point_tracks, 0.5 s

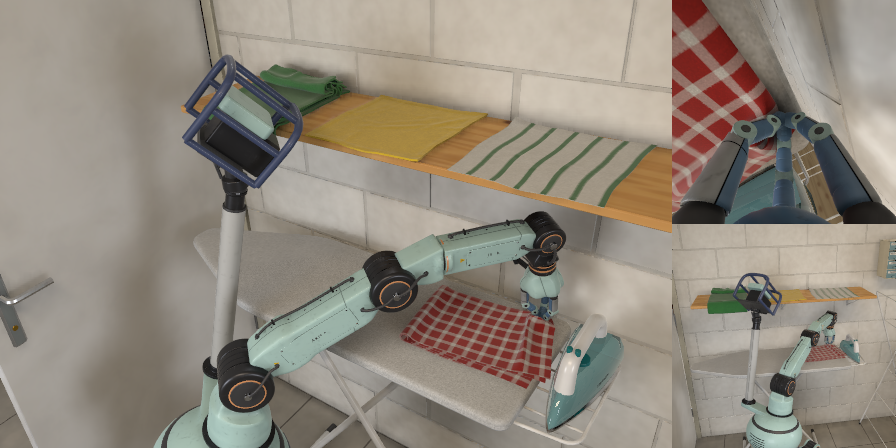R 491 212 1487, 19 76 62, 98 -12 -15, 0, tips 0 -5 148, 3 4 148, -6 4 147. Camera 1866, -7 -86 -50
0: (540.9, 276.0, 1.413)
1: (535.7, 312.1, 1.489)
2: (544.3, 311.3, 1.486)
3: (0.000, -0.005, 0.148)
4: (0.003, 0.004, 0.148)
5: (-0.006, 0.004, 0.147)

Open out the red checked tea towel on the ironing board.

0: (539.8, 272.8, 1.403)
1: (522.5, 309.7, 1.485)
2: (555.7, 306.5, 1.473)
3: (0.000, 0.031, 0.120)
4: (-0.037, -0.022, 0.103)
5: (0.032, -0.018, 0.107)
